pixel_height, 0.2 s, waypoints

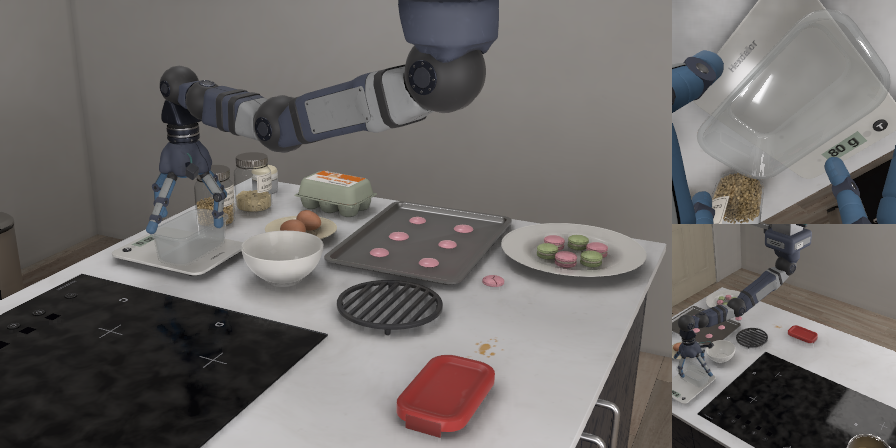R -287 561 1541, 0 100 0, -88 0 47, 114, tips 0 -66 147, 112 0 132, 0 64 147, -109 0 133. Base. Camera 651, 0 35 94, 100 1 0

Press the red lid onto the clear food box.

R192204114500500500502t500500500i503500497m500502500r495500496 B500500500
